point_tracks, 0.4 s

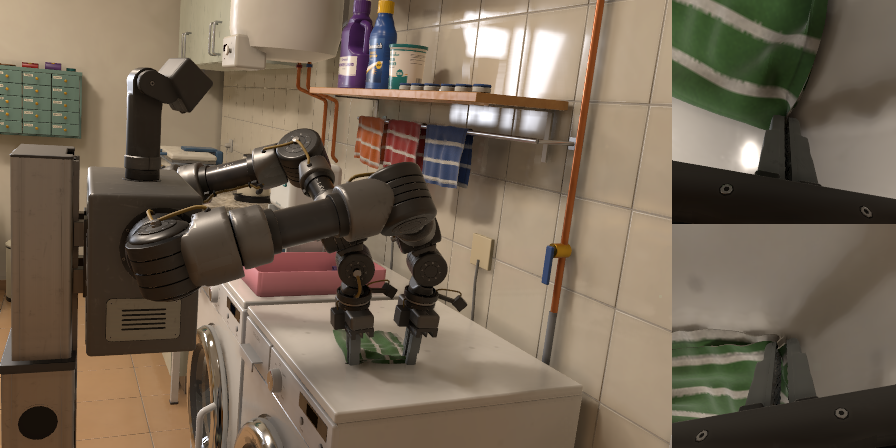R 154 279 1383, -14 95 29, 29 31 -91, 8. L 35 273 1347, -1 94 33, 29 32 -90, 2. Base. Camera 1375, 8 -98 -18
0: (418.2, 303.6, 1.349)
1: (405.8, 352.4, 1.396)
2: (411.0, 359.1, 1.370)
10: (353.1, 303.7, 1.307)
11: (353.9, 359.3, 1.337)
12: (350.5, 353.8, 1.357)
base: (0.000, 0.000, 0.000)

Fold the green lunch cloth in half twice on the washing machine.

0: (418.2, 299.4, 1.353)
1: (406.2, 348.9, 1.398)
2: (411.0, 354.9, 1.374)
10: (353.0, 300.1, 1.311)
11: (353.8, 355.9, 1.340)
12: (350.7, 351.2, 1.358)
